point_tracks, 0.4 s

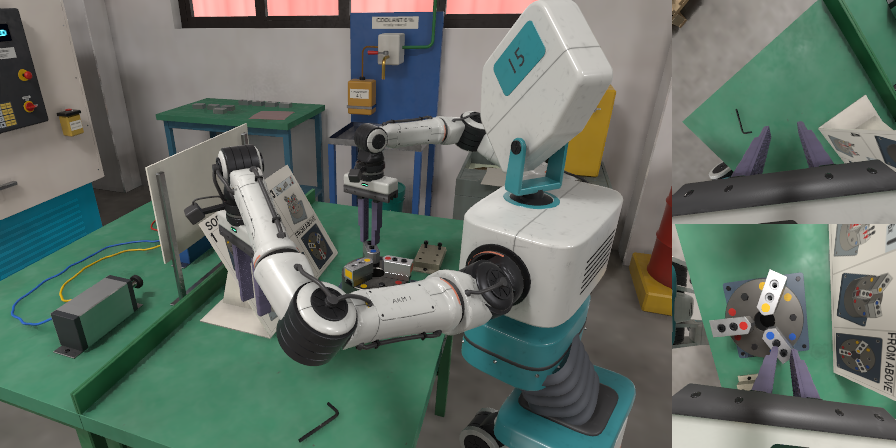R 87 35 1233, 2 90 43, -80 -24 55, 23. L -148 140 884, 2 90 43, -63 -32 71, 50. Base. Camera 697, -2 -91 -42
0: (369.3, 193.0, 1.182)
1: (376.0, 239.0, 1.222)
2: (362.1, 234.7, 1.245)
10: (247.7, 241.0, 0.833)
11: (244.8, 291.5, 0.909)
12: (264.2, 307.9, 0.860)
base: (0.000, 0.000, 0.000)

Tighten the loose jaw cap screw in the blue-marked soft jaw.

0: (369.3, 192.8, 1.183)
1: (376.9, 235.7, 1.238)
2: (361.0, 237.8, 1.229)
10: (247.6, 240.9, 0.833)
11: (244.7, 291.3, 0.909)
12: (264.1, 307.7, 0.860)
